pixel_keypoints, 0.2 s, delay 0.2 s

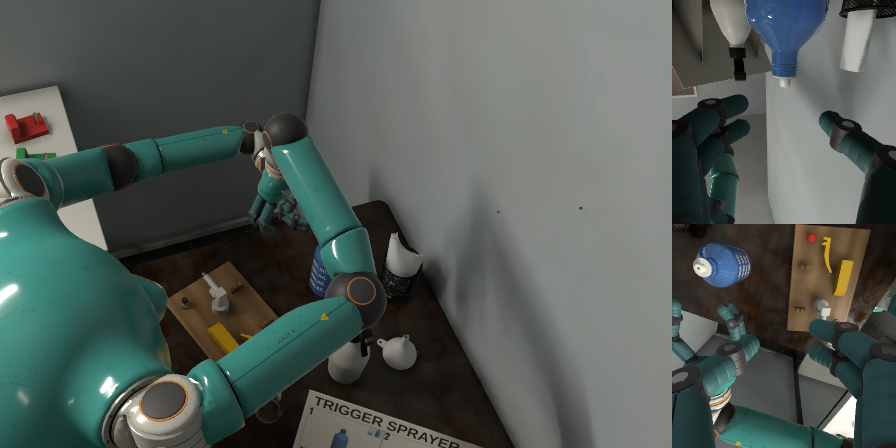R -107 -15 1586, -11 56 82, -68 56 -47, 41, tips 0 -29 145, 12 28 147, -12 29 147. L -37 -21 1740, 63 70 -34, 76 -49 42, 58, tips 0 38 146, 12 -37 147, -12 -37 147. Base. Camera 2300, 11 -56 -82

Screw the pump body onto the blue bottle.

R403445488413486490390521486t500499500i500501500m500502500 L443426504498469509460504504t500512500i500488500m500488500 B500500500
